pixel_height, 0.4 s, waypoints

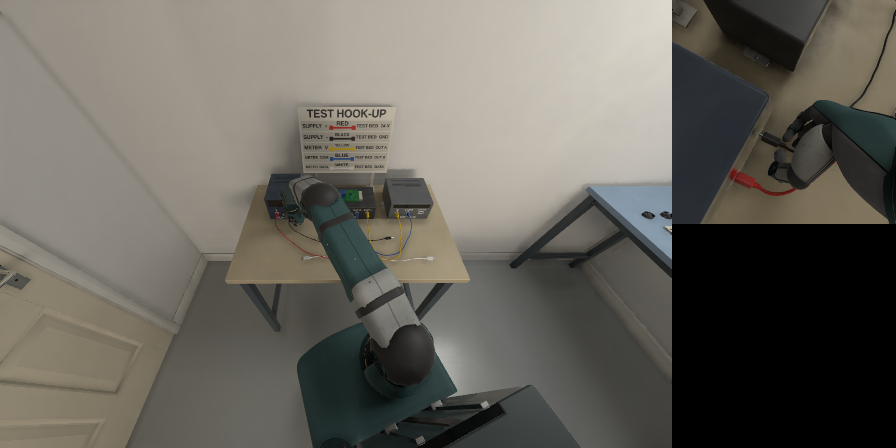R -227 799 706, -66 70 28, 71 70 -6, 7, tips 17 31 107, 18 63 107, 6 44 74. Base. Head -20 50. Camera 840, 0 76 65, 100 0 0

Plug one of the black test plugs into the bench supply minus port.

R287219041500500500493t501505499i501491500m500500500 B500500500
